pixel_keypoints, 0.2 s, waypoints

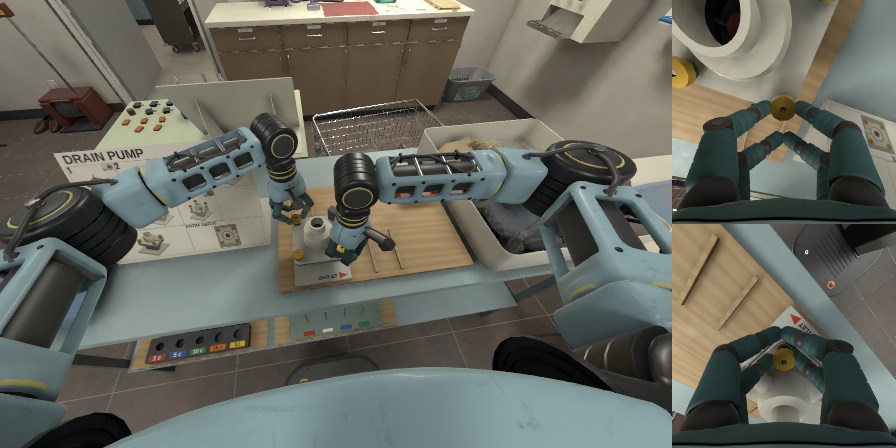R 29 64 522, 0 58 82, -60 65 -47, 0, tips 18 -9 128, 19 4 127, -19 18 131, -19 -19 132. L -113 -30 589, 0 58 81, -89 38 -27, 20, tips 19 17 131, 19 -19 131, -19 -7 127, -19 5 127. Base. Head -9 54. Camera 583, 0 -58 -82

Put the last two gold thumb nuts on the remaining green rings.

R509499491513541488502546498t500501499i500498498m500482493r500519493 L451431504454482513463481496t500488496i500520492m500504498r500496498
